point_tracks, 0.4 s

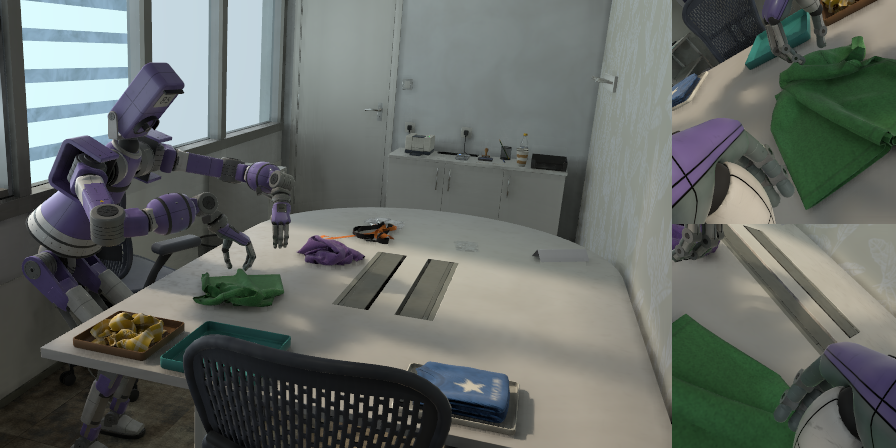R -307 127 2108, -5 97 26, 99 1 16, 31, tips 15 24 124, 21 70 125, 4 70 125, -13 71 121. L -206 65 2354, -6 96 26, -13 -26 96, 31, tips 15 -24 125, 21 -70 125, 4 -70 125, -12 -71 122. Base. Camera 782, 6 -96 -26
0: (237.1, 226.7, 2.078)
1: (228.3, 263.8, 2.104)
2: (244.7, 263.8, 2.113)
3: (0.015, 0.024, 0.124)
4: (0.021, 0.070, 0.125)
5: (0.004, 0.070, 0.125)
6: (-0.013, 0.071, 0.121)
10: (277.0, 208.1, 2.323)
11: (275.5, 239.4, 2.379)
12: (276.1, 243.7, 2.330)
13: (0.015, -0.024, 0.125)
14: (0.021, -0.070, 0.125)
15: (0.004, -0.070, 0.125)
16: (-0.012, -0.071, 0.122)
base: (0.000, 0.000, 0.000)

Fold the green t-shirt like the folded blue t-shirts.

0: (223.7, 221.1, 2.131)
1: (215.2, 256.6, 2.164)
2: (230.9, 257.9, 2.160)
3: (0.015, 0.024, 0.125)
5: (0.004, 0.071, 0.125)
10: (275.9, 213.7, 2.303)
11: (275.6, 245.2, 2.359)
12: (273.6, 249.5, 2.309)
15: (0.004, -0.069, 0.125)
